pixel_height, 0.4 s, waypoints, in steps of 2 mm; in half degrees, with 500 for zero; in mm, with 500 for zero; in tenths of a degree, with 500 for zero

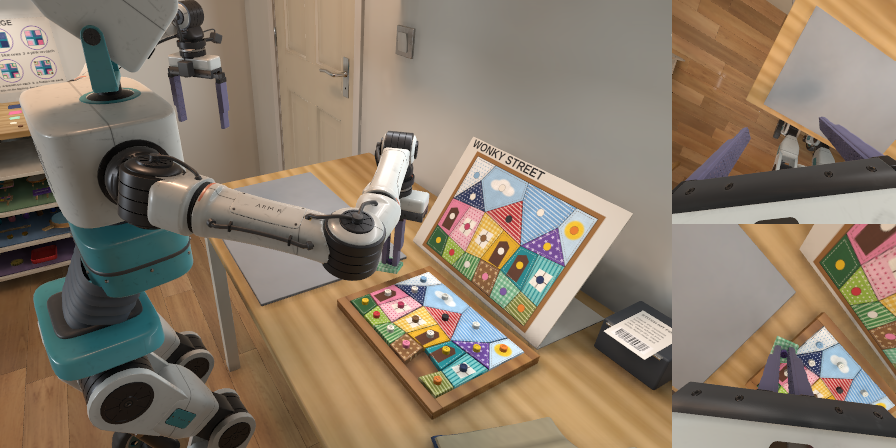R 121 597 841, 0 100 0, 92 0 -40, 13. L -355 406 1211, 0 100 0, 92 0 -40, 128. Base. Camera 1451, 0 52 86, 100 0 0

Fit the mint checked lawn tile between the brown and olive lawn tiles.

R396273428500552500487 L202119522 B500500500
